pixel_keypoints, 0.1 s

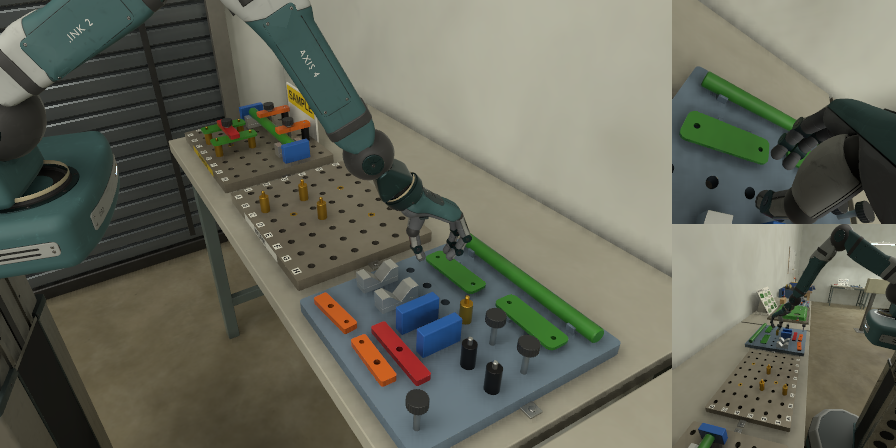R 170 48 925, 6 83 55, 99 -12 8, 33, tips 15 23 124, 24 71 125, 6 71 125. Base. Camera 1529, -6 -84 -54

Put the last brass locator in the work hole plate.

R622469460600564463635559461t500500500i501501500m500500500
